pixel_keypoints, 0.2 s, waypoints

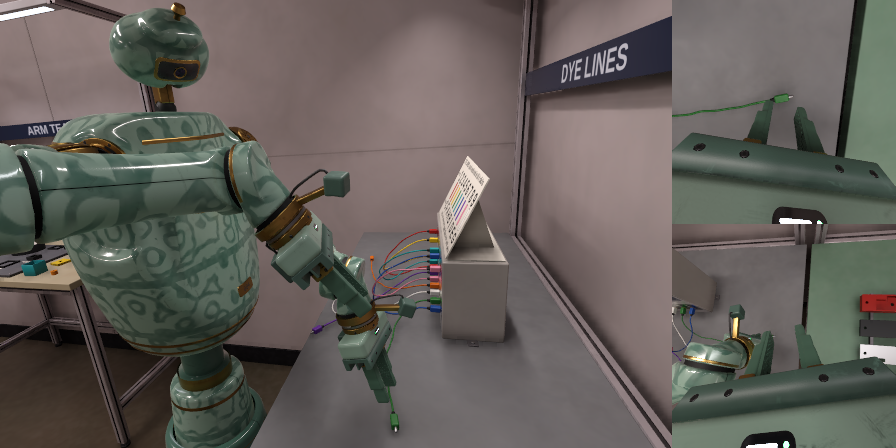R 29 95 459, 67 71 23, 3 29 -96, 30. L 85 281 614, 36 92 14, -42 29 -86, 30. Base. Camera 528, -8 -96 -28

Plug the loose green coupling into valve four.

R457511501 L524648503543755501552727501 B500500500
